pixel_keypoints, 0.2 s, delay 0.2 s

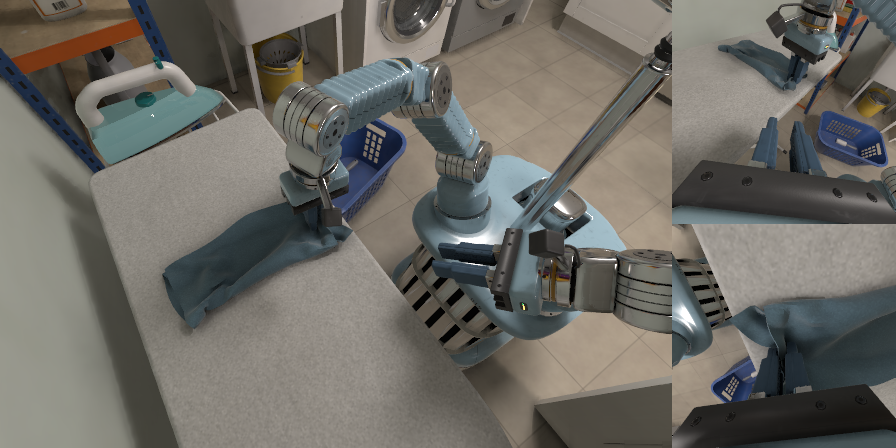R -34 -10 625, -2 53 85, -88 39 -27, 11. L 156 51 503, -79 -7 61, 43 -78 46, 20. Camera 1424, -2 -51 -86

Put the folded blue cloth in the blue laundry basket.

R473429502483490500470498503 L704572500
